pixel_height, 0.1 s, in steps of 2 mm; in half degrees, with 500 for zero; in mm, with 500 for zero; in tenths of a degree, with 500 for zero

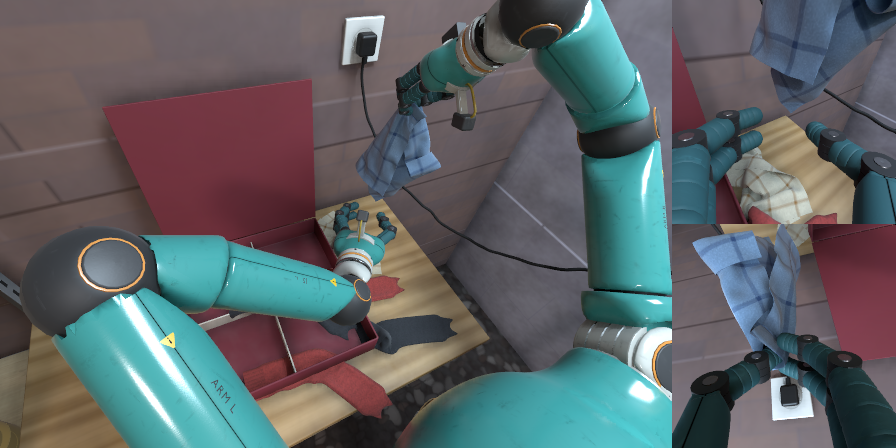R 142 258 491, -24 77 60, -95 -6 -30, 0, tips 0 -9 145, 12 2 147, -12 1 145. L 103 483 448, 22 24 94, 97 -2 -22, 38, tips 0 28 145, 12 -27 147, -12 -27 147. Base. Camera 1447, 6 75 65, 100 -8 0

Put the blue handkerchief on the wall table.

R409102594500510500500t500515493i500487494m500491496 L377211480495484502501t500500500i500500500m500500500
